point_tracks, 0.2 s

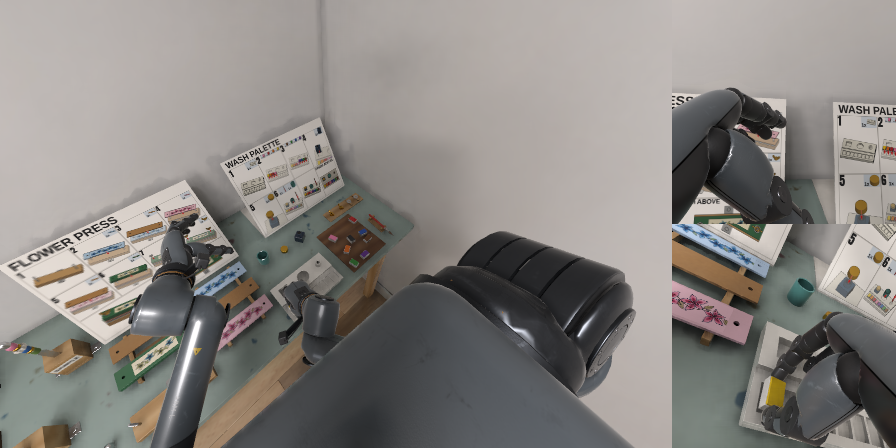R -123 246 694, -13 63 77, -50 -71 49, 14, tips 17 25 124, 25 65 125, 6 45 64, -14 42 56. L -305 28 561, 24 -18 95, 79 60 -8, 96, tips 17 13 122, 29 -106 123, 6 -107 125, -18 -107 121. Base. Camera 1535, 0 -61 -79
0: (293.5, 289.0, 0.602)
1: (296.1, 310.4, 0.686)
2: (291.4, 300.4, 0.703)
3: (0.017, 0.025, 0.124)
4: (0.025, 0.065, 0.125)
5: (0.006, 0.045, 0.064)
6: (-0.014, 0.042, 0.056)
10: (161.1, 248.8, 0.446)
11: (226.6, 249.2, 0.556)
12: (190.6, 220.0, 0.566)
13: (0.017, 0.013, 0.122)
14: (0.029, -0.106, 0.123)
15: (0.006, -0.107, 0.125)
16: (-0.018, -0.107, 0.121)
base: (0.000, 0.000, 0.000)

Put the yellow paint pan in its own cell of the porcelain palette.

0: (290.0, 290.4, 0.603)
1: (295.4, 308.8, 0.692)
2: (292.6, 303.0, 0.702)
3: (0.018, 0.036, 0.122)
4: (0.024, 0.054, 0.122)
6: (-0.013, 0.042, 0.057)
10: (161.3, 248.6, 0.446)
11: (226.7, 249.1, 0.556)
12: (190.7, 219.9, 0.566)
